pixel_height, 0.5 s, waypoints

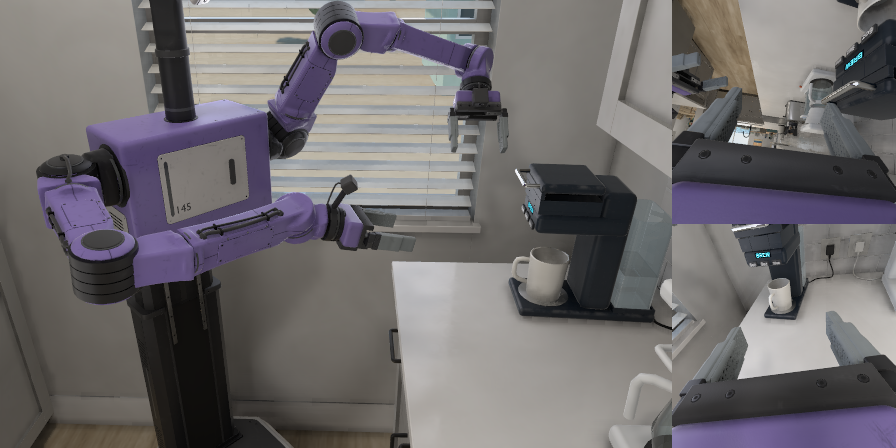R 120 482 941, 94 26 24, 25 0 -97, 94. L 308 368 1126, -3 71 -71, 100 0 -5, 94. Camera 727, 0 44 90, 100 0 0

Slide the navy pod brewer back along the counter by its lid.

done
